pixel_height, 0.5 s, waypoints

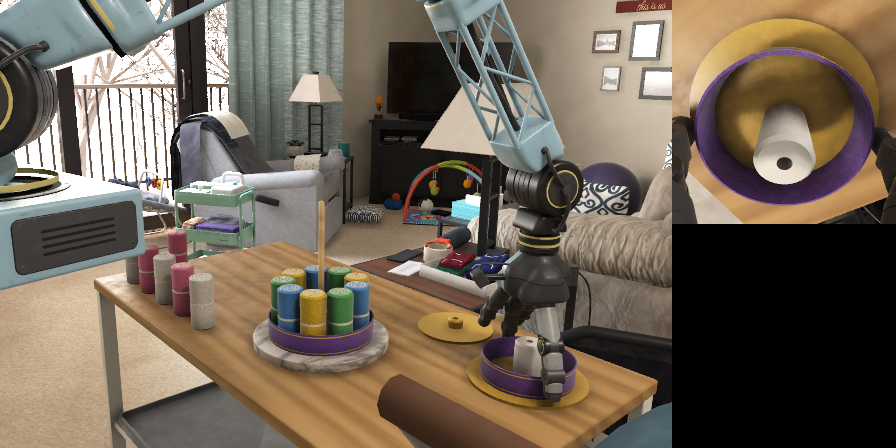R 307 436 889, 0 100 0, -10 0 100, 151, tips 0 -89 177, 30 125 157, 0 86 178, -30 125 157. Camera 473, 0 24 97, 100 -1 0

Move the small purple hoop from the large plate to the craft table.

R527356038500500500476t500510501i500493506m500484502r500493506
